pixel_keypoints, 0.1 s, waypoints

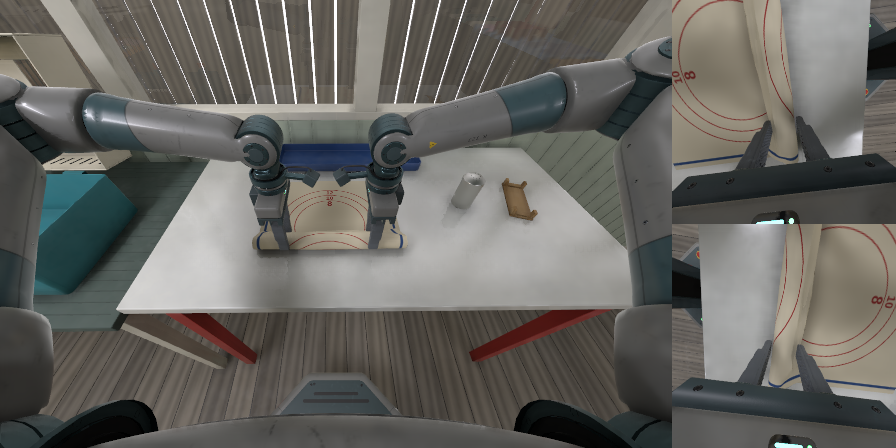R 92 30 575, 0 66 75, -1 -75 66, 46. L -129 33 573, 0 66 75, 2 75 -66, 45. Base. Head 0 49. Camera 1333, 0 -66 -75

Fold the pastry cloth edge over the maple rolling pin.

R540470518535536514532505514 L441472517448537512452507512 B500501500 E501500
